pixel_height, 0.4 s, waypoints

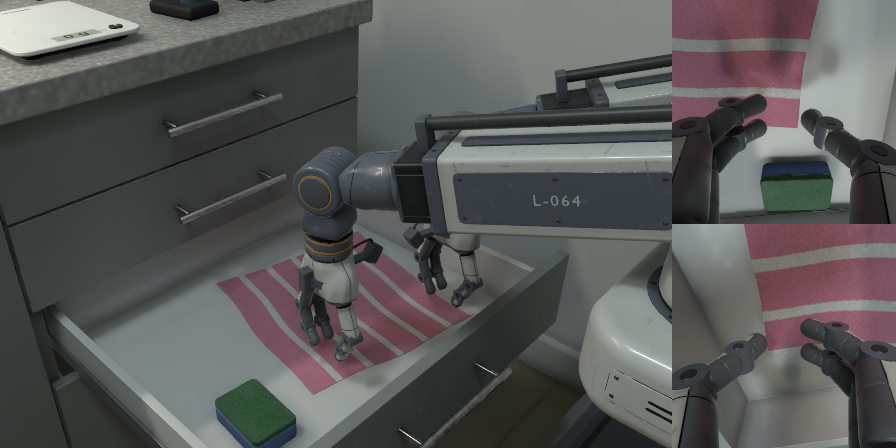R 164 613 828, 0 100 0, -57 0 82, 27, tips 0 -23 145, 12 22 147, -12 21 147. L -10 608 705, 0 100 1, 57 0 -82, 28, tips 0 23 145, 12 -22 147, -12 -22 147. Camera 667, 0 51 86, 100 0 0

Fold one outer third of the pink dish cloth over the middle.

R441309017501503500501t500500500i500500500m500500500 L328359020499503501501t500500500i500500500m500500500
